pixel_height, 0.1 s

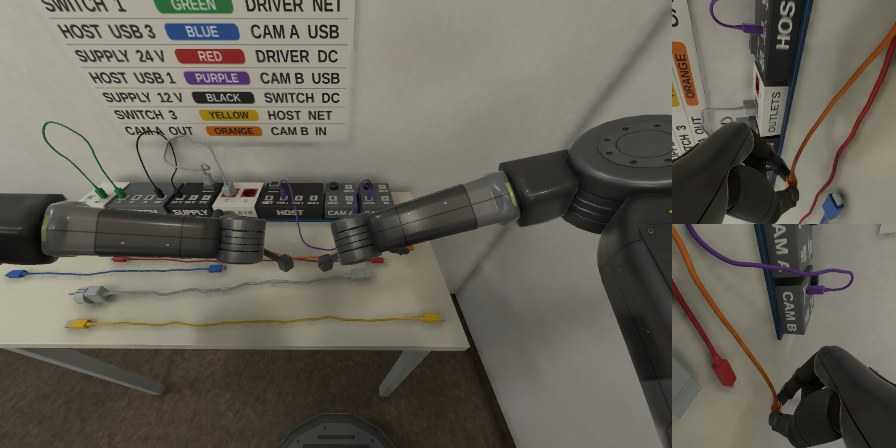R 160 410 340, 72 70 1, -1 -1 100, 0, tips 15 36 125, 16 57 126, 6 44 64, -10 42 57, -22 41 52. L -275 410 340, -72 70 1, -1 1 -100, 0, tips 15 -36 124, 16 -57 126, 7 -46 62, -10 -42 56, -22 -42 51. Base. Head 0 35. Camera 465, 0 70 71, 100 0 0

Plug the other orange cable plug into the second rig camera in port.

R403245078500500521499t501508498i501493498m500500501r500500500l500500501 L215246077500499479499t501487496i502513495m500500500r500500500l500500500 B500500500
